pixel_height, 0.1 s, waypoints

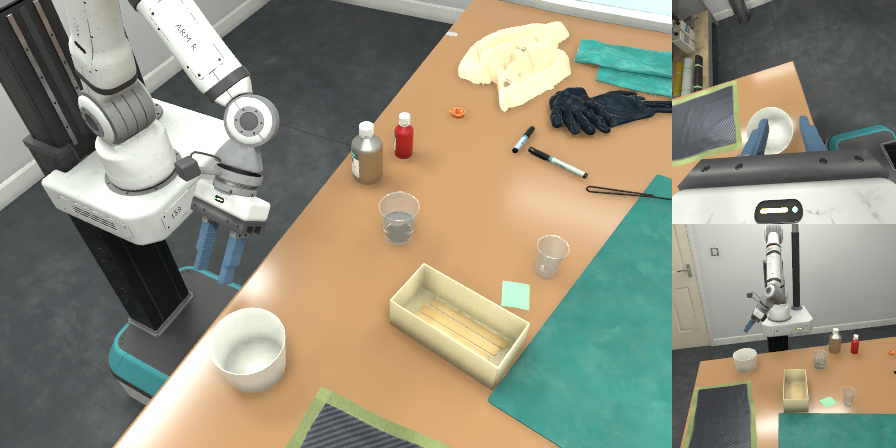R -222 633 510, -33 76 -56, -78 11 62, 44. Camera 832, -5 73 68, 100 7 0

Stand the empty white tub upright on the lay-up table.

done
